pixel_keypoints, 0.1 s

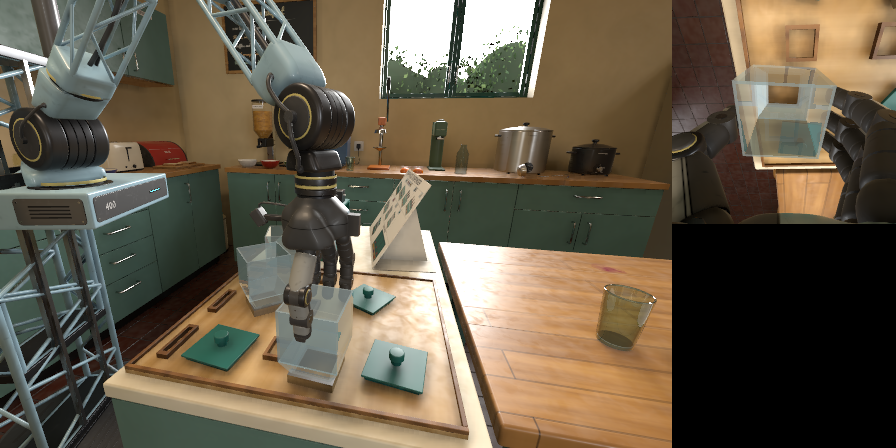R -30 126 480, -1 96 28, 28 -26 92, 90, tips 0 -59 176, 30 54 178, 0 54 178, -30 54 178. Base. Camera 394, 1 -96 -28

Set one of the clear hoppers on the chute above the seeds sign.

R479487485469620500490577474t500529496i500483498m500483498r500484498 B500500500
